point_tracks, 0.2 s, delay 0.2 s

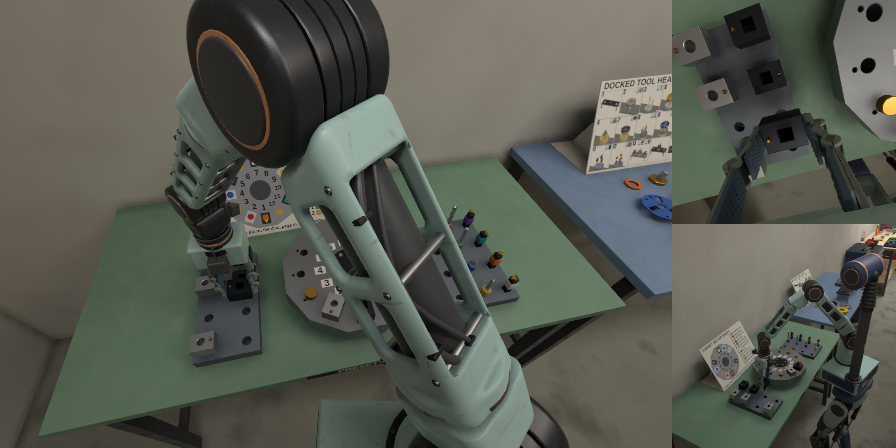R -218 139 693, 0 65 76, 99 -12 11, 51. Base. Camera 723, 0 -65 -76
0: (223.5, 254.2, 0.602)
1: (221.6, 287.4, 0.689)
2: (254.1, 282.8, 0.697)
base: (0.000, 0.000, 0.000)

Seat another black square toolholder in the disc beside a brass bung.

0: (256.7, 216.0, 0.613)
1: (253.6, 250.5, 0.705)
2: (279.5, 252.0, 0.703)
